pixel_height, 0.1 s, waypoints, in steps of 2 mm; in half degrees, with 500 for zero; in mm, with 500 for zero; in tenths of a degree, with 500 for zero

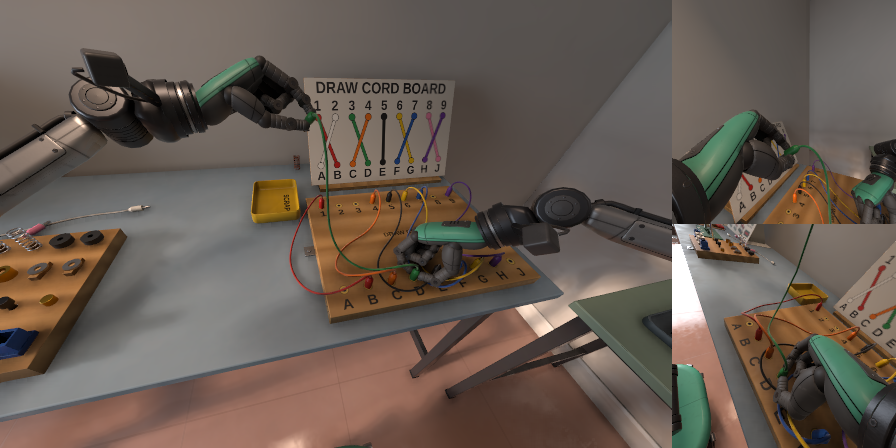R 159 341 231, -24 94 -25, -78 -4 62, 1, tips 18 34 106, 18 58 107, 6 44 67, -10 41 60, -21 40 53. L -41 114 350, 88 46 6, -30 66 -68, 1, tips 15 -36 124, 16 -58 125, 6 -45 63, -10 -43 56, -22 -42 50. Base. Camera 1166, 4 68 73, 100 -6 0

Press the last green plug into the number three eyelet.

R412276413500500500512t500491502i499511500m500499505r500500502l501499505 L303115526500500501500t501489496i502510496m500500501r500500500l500500500 B500500500
